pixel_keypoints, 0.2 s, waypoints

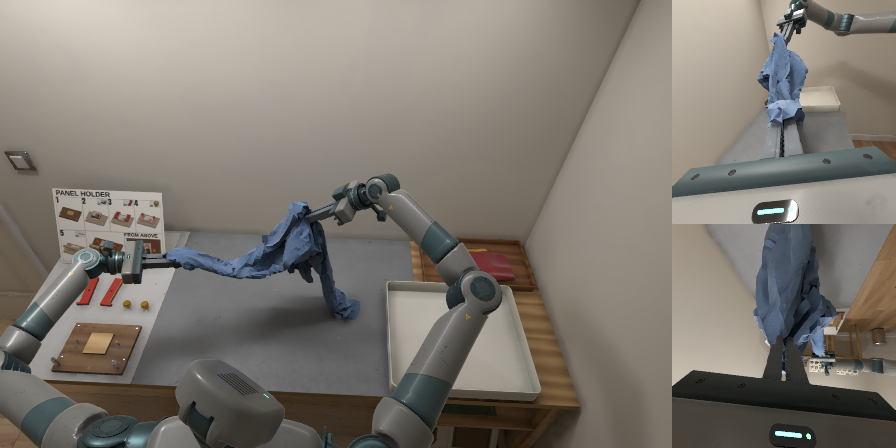R -70 -21 1267, -73 26 63, -35 65 -67, 6. L -451 107 1305, 96 -2 29, 22 69 -69, 3. Base. Camera 1349, 2 -71 -70

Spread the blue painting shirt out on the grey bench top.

R504471500476485498473491503 L306555500349554502350550497 B500500500
